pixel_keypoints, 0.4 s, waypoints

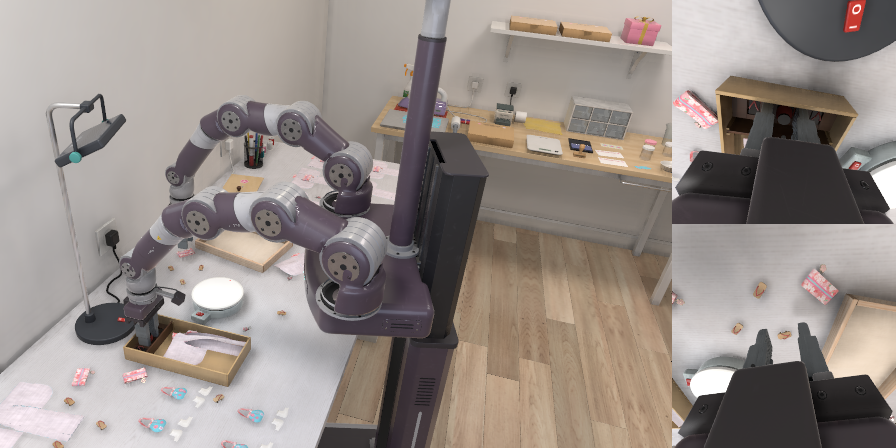R -451 50 1617, -8 86 50, 11 -49 86, 33. L -468 280 1351, -7 86 50, 26 -47 84, 26. Base. Camera 986, 7 -86 -51

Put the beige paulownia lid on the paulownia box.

L308606498 B500500500
